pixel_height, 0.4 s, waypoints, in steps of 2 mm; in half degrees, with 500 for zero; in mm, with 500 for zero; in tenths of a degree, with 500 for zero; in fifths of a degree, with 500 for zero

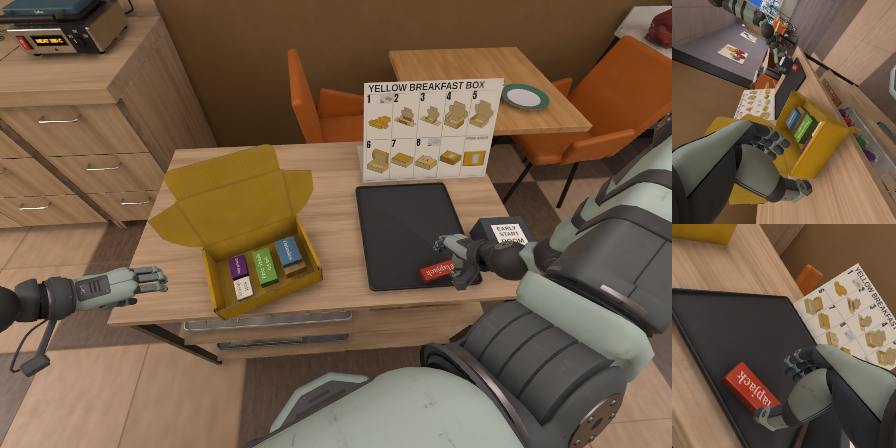R 276 622 320, 0 100 0, -30 0 95, 57, tips 13 4 105, 17 74 105, 3 74 105, -11 75 102. L -366 517 195, 4 95 30, -89 17 -42, 48, tips 13 -9 105, 18 -69 105, 3 -70 105, -10 -70 102. Base. Head -25 55. Camera 1430, 0 82 57, 100 0 0

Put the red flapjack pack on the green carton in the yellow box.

R439269380500500500489t500504500i500496500m500496500r500496500 L147292457t500500500i500500500m500500500r500500500 B500500500
